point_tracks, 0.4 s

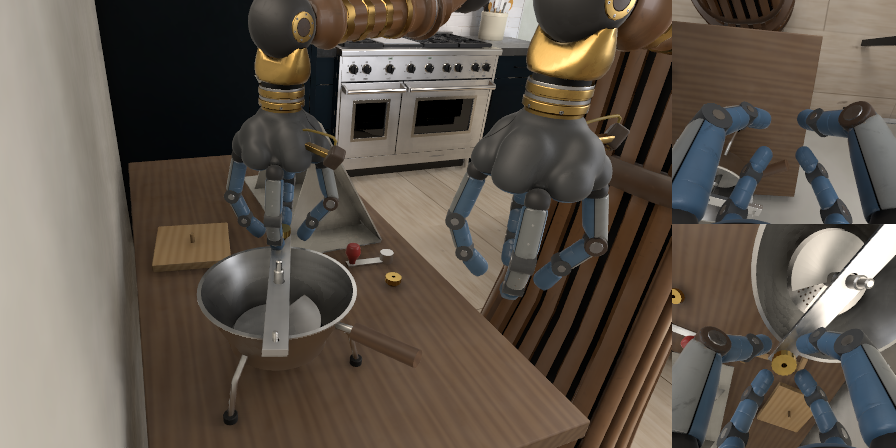R -82 5 724, -6 88 47, -100 -8 2, 46, tips 0 -33 179, 33 0 179, 0 32 178, -32 0 178. L 200 50 553, -5 88 47, 95 19 -25, 49, tips 0 35 179, 34 0 179, 0 -34 179, -34 0 179. Camera 508, 6 -88 -47
0: (280.5, 149.6, 0.668)
1: (302.1, 228.2, 0.723)
2: (258.2, 224.9, 0.724)
3: (0.000, -0.033, 0.179)
4: (0.033, 0.000, 0.179)
5: (0.000, 0.032, 0.178)
6: (-0.032, 0.000, 0.178)
10: (536.8, 167.9, 0.497)
11: (542.9, 273.3, 0.545)
12: (479.4, 260.2, 0.562)
13: (0.000, 0.035, 0.179)
14: (0.034, 0.000, 0.179)
15: (0.000, -0.034, 0.179)
16: (-0.034, 0.000, 0.179)

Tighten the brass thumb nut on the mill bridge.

0: (280.7, 149.4, 0.668)
1: (297.8, 220.3, 0.744)
2: (261.9, 232.9, 0.703)
3: (0.000, -0.032, 0.179)
4: (0.032, 0.000, 0.179)
5: (0.000, 0.033, 0.178)
10: (536.8, 167.9, 0.497)
11: (543.0, 273.3, 0.545)
12: (479.5, 260.3, 0.562)
16: (-0.035, 0.000, 0.179)
